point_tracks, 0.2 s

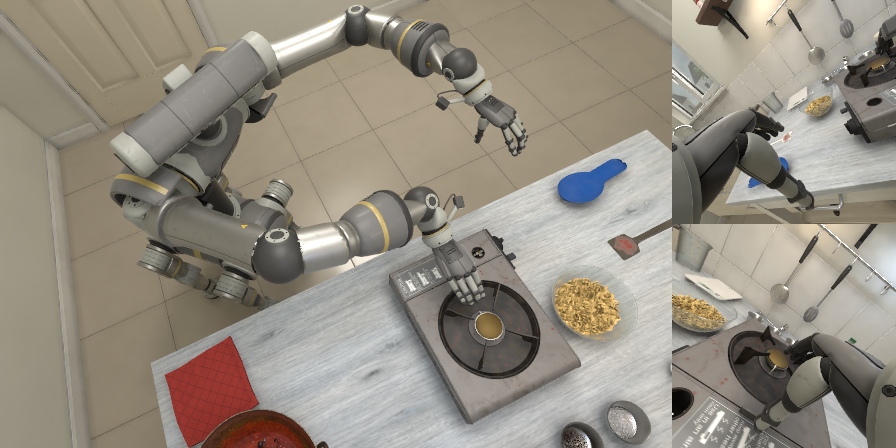R 282 120 836, 36 62 70, 36 60 -72, 81, tips 13 -10 103, 18 89 104, 3 89 105, -11 90 102, -24 88 86. L 375 -184 901, 29 67 69, -64 -40 66, 81, tips 13 11 103, 18 -88 105, 3 -89 106, -11 -90 102, -24 -88 86. Camera 957, -11 -45 -88
0: (457.0, 246.7, 0.752)
1: (451.6, 262.9, 0.872)
2: (479.4, 295.6, 0.799)
3: (0.013, -0.010, 0.103)
4: (0.018, 0.089, 0.104)
5: (0.003, 0.089, 0.105)
6: (-0.011, 0.090, 0.102)
7: (-0.024, 0.088, 0.086)
10: (495.3, 98.8, 0.819)
11: (476.5, 138.8, 0.934)
12: (515.8, 150.3, 0.868)
13: (0.013, 0.011, 0.103)
14: (0.018, -0.088, 0.105)
15: (0.003, -0.089, 0.106)
16: (-0.011, -0.090, 0.102)
17: (-0.024, -0.088, 0.086)

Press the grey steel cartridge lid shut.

0: (447.1, 230.4, 0.729)
1: (443.0, 249.4, 0.849)
2: (470.8, 281.8, 0.776)
3: (0.013, -0.010, 0.104)
6: (-0.011, 0.090, 0.103)
7: (-0.024, 0.087, 0.086)
10: (495.0, 98.4, 0.818)
11: (476.3, 138.5, 0.934)
12: (515.7, 149.9, 0.868)
13: (0.013, 0.010, 0.103)
14: (0.018, -0.089, 0.104)
